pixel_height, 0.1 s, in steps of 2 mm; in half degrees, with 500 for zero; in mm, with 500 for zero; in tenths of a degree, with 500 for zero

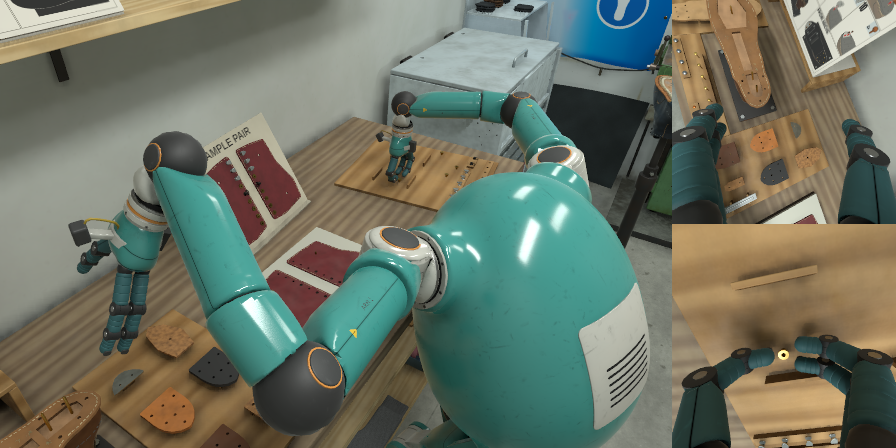R 188 771 1309, 0 100 0, 56 0 83, 19, tips 0 -18 129, 12 18 130, -12 18 130. L -319 482 489, -54 82 -18, -55 -19 81, 126, tips 0 75 145, 12 -74 147, -12 -74 147. Base. Camera 1611, 0 58 81, 100 0 0

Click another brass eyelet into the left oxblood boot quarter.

R397178418500500500497t500502499i500499499m500499499 L099301565 B500500500
